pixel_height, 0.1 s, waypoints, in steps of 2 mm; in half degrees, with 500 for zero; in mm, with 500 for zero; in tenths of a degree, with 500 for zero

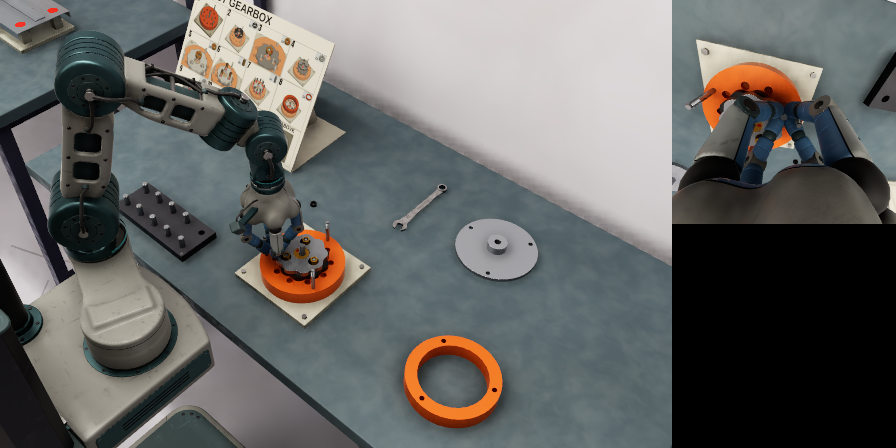R -116 1028 933, 0 100 0, -26 0 97, 7, tips 0 -13 157, 13 0 157, 0 13 158, -13 0 157. Base. Camera 1966, 0 72 69, 100 0 0

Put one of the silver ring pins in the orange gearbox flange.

R272244469500502500507t500496500i504500500m500505500r496500500 B500500500
